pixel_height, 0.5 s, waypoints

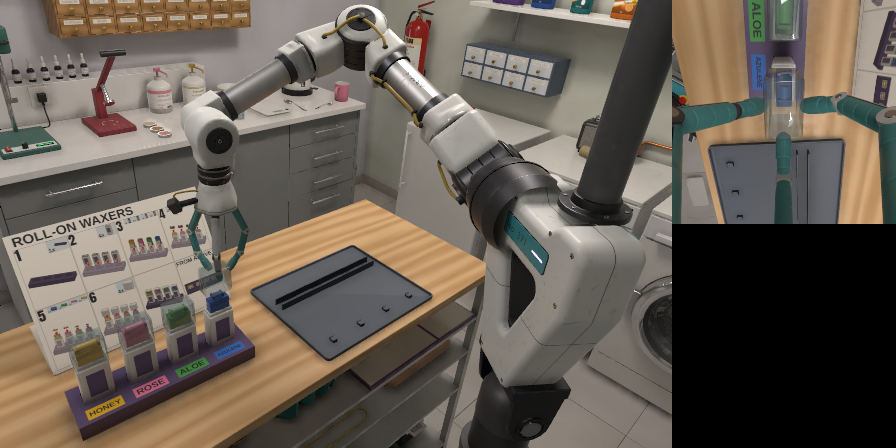R -205 589 825, -2 100 1, -16 -1 99, 34, tips 0 -25 198, 21 12 198, -19 10 198. Base. Camera 811, 3 49 87, 100 -6 0

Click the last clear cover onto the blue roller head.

R219272210501501499486t501517496i478485491m518489493 B500499500
